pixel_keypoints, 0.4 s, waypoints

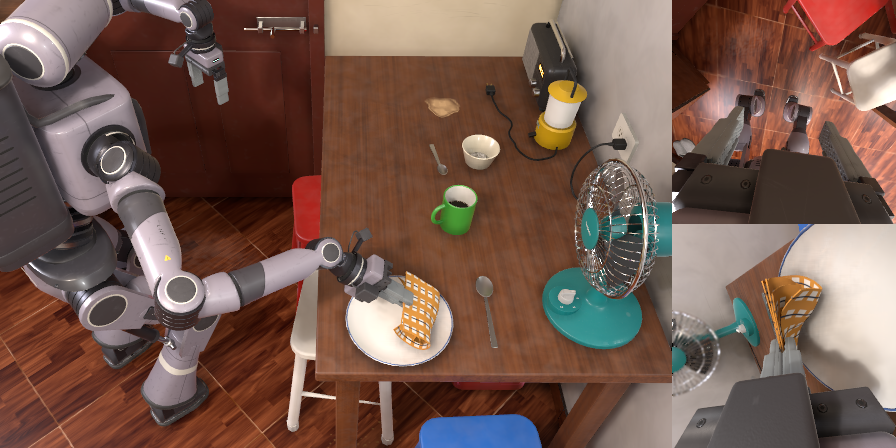R 143 155 1308, 81 47 36, -58 49 65, 5. L -318 -340 1595, 0 67 74, 70 53 -47, 94. Camera 1166, 0 -67 -75

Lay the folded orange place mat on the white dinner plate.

R509580516558615517552620514 L367236500
